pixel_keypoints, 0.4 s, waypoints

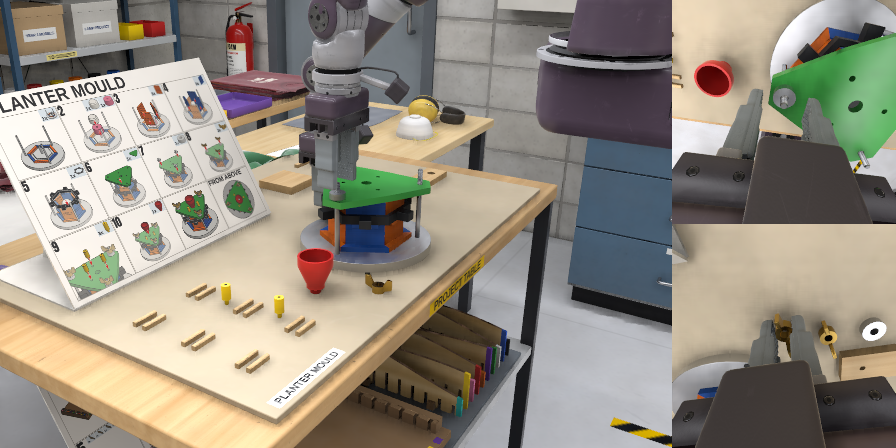R -19 -48 1255, 0 93 37, 54 -32 78, 16. L 2 -70 1012, 0 92 38, 54 -32 78, 41. Base. Camera 467, 0 -93 -38

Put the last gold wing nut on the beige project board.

R488373505485472510491467500 L501326508511437508489455508 B500500500
